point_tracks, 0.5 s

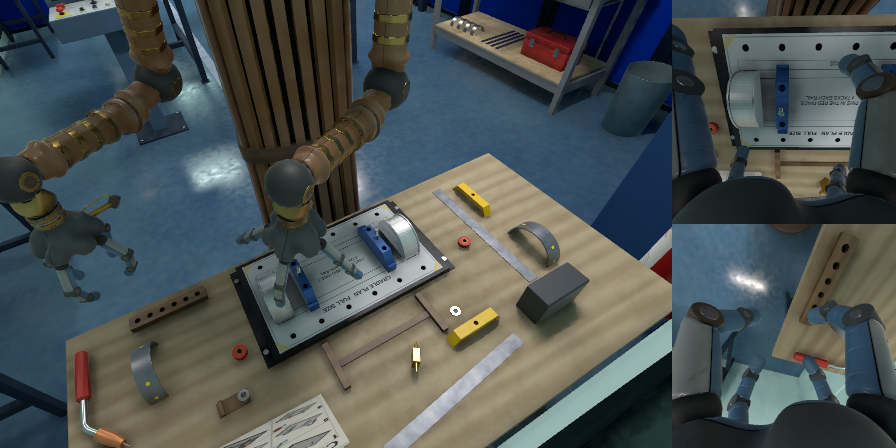R -535 110 831, 7 66 75, 6 75 -66, 95, tips 0 -57 179, 57 0 178, 1 58 178, -57 0 179. L -89 83 845, -4 53 85, 29 -80 52, 191, tips 0 104 179, 142 0 161, 0 -106 179, -144 0 159. Base. Camera 813, -6 -66 -75
0: (69.4, 238.1, 0.741)
1: (110.5, 250.9, 0.869)
2: (92.0, 292.8, 0.793)
3: (0.000, -0.057, 0.179)
4: (0.057, 0.000, 0.178)
5: (0.001, 0.058, 0.178)
6: (-0.057, 0.000, 0.179)
10: (293.8, 232.4, 0.744)
11: (311.5, 222.3, 0.900)
12: (279.7, 299.9, 0.791)
13: (0.000, 0.104, 0.179)
14: (0.142, 0.000, 0.161)
15: (0.000, -0.106, 0.179)
16: (-0.144, 0.000, 0.159)
base: (0.000, 0.000, 0.000)

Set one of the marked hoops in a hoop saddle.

0: (69.7, 237.8, 0.741)
1: (110.7, 250.7, 0.869)
2: (92.2, 292.6, 0.793)
5: (0.000, 0.058, 0.179)
10: (349.2, 219.5, 0.750)
11: (351.8, 217.5, 0.898)
12: (339.7, 282.4, 0.801)
13: (0.000, 0.090, 0.179)
14: (0.146, 0.000, 0.158)
15: (0.000, -0.086, 0.179)
16: (-0.146, 0.000, 0.158)
